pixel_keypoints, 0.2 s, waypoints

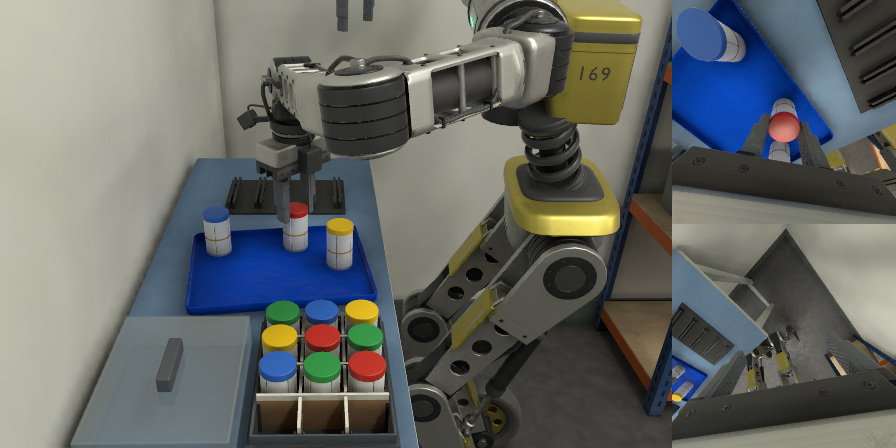R 42 -429 1323, -1 87 49, 47 -43 77, 110. L -64 -23 991, -1 87 48, 69 -34 63, 39. Base. Camera 533, 1 -87 -48

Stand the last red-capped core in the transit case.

L457367498471466497446482500 B500500500
